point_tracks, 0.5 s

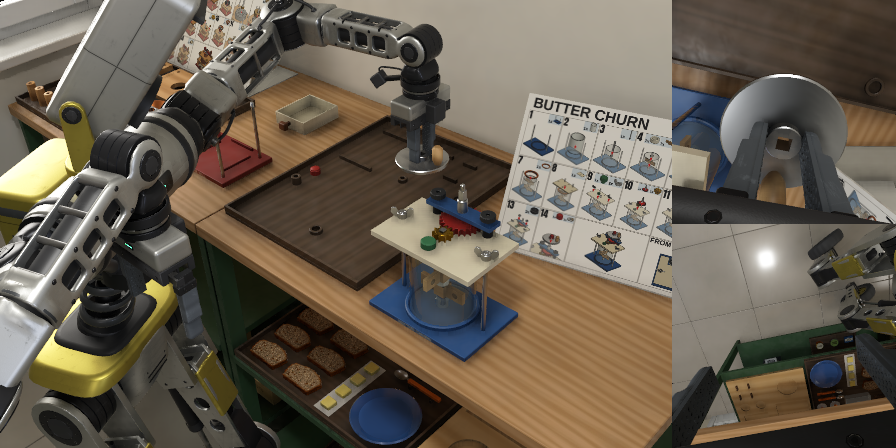R -212 100 989, 7 81 58, -71 -37 60, 110. L 158 -134 1482, 8 81 58, 71 -45 54, 27. Base. Camera 970, -7 -81 -58
0: (142.9, 225.3, 0.919)
1: (194.9, 327.7, 0.949)
2: (133.9, 282.6, 1.028)
10: (419.6, 92.0, 1.413)
11: (428.7, 145.8, 1.495)
12: (412.2, 156.0, 1.469)
base: (0.000, 0.000, 0.000)

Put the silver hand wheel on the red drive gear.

0: (142.7, 225.4, 0.919)
1: (194.8, 327.7, 0.949)
2: (133.7, 282.6, 1.028)
10: (433.4, 80.0, 1.328)
11: (437.1, 140.7, 1.403)
12: (429.9, 145.3, 1.392)
